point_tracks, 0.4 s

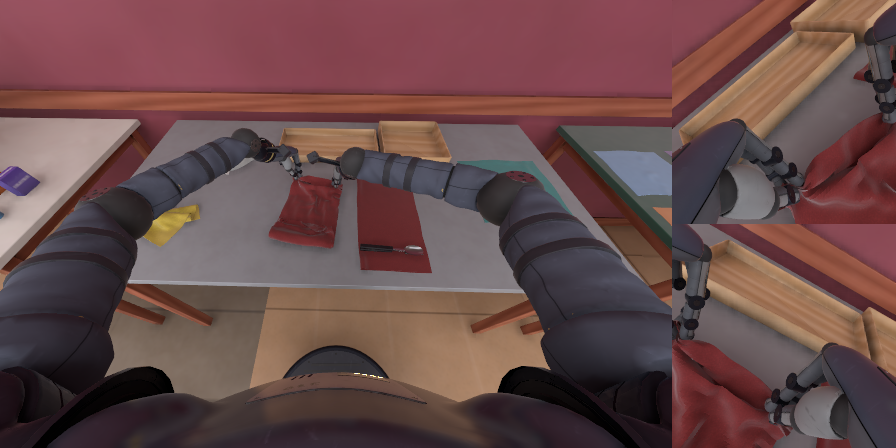R 2 -137 752, -19 51 84, 7 -85 53, 0, tips 15 42 126, 25 49 125, 7 53 126, -10 40 61, -21 39 55. L -136 -171 773, 20 59 78, -41 78 -48, 0, tips 15 -39 126, 25 -50 125, 7 -52 126, -10 -40 61, -21 -40 55. Base. Head 0 54. Camera 584, 0 -58 -81
0: (343.5, 154.9, 0.651)
1: (335.3, 184.4, 0.747)
2: (335.8, 180.0, 0.757)
3: (0.015, 0.042, 0.126)
4: (0.025, 0.049, 0.125)
5: (0.007, 0.053, 0.126)
6: (-0.010, 0.040, 0.061)
7: (-0.021, 0.039, 0.055)
10: (282.1, 143.4, 0.679)
11: (294.2, 175.5, 0.768)
12: (297.1, 171.6, 0.778)
13: (0.015, -0.039, 0.126)
14: (0.025, -0.050, 0.125)
15: (0.007, -0.052, 0.126)
16: (-0.010, -0.040, 0.061)
17: (-0.021, -0.040, 0.055)
base: (0.000, 0.000, 0.000)
head: (-0.001, 0.950)

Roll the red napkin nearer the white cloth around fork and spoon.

0: (342.1, 153.0, 0.616)
1: (334.1, 183.0, 0.714)
2: (334.5, 178.2, 0.724)
3: (0.016, 0.053, 0.123)
4: (0.022, 0.044, 0.124)
5: (0.007, 0.049, 0.124)
6: (-0.010, 0.041, 0.060)
7: (-0.021, 0.040, 0.055)
10: (276.6, 140.3, 0.639)
11: (290.8, 173.2, 0.732)
12: (293.8, 168.9, 0.741)
13: (0.015, -0.050, 0.123)
14: (0.023, -0.044, 0.123)
15: (0.006, -0.049, 0.124)
16: (-0.010, -0.041, 0.060)
17: (-0.021, -0.041, 0.054)
